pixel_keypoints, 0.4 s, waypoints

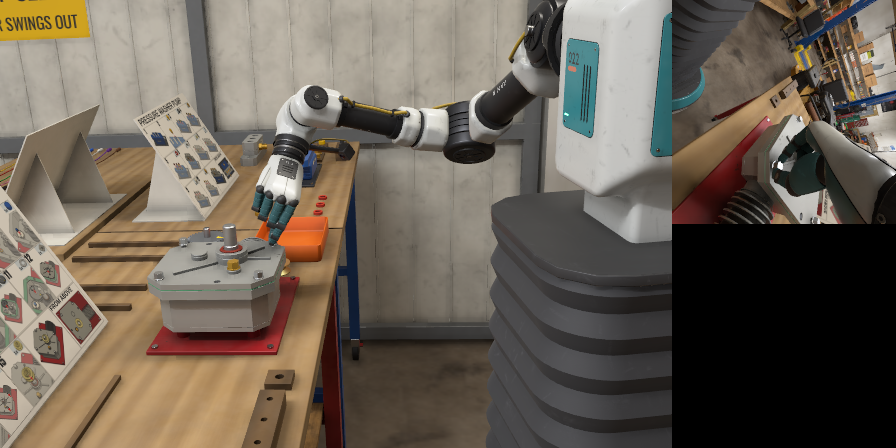R -111 21 1256, -34 90 27, 8 32 -94, 2, tips 16 35 124, 16 59 125, 7 45 62, -10 44 56, -22 42 51. Base. Camera 1442, -4 -94 -32

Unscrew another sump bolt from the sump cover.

R457429484441513502434521498t499495499i500505500m500500500r500499500l501499500 B500500500
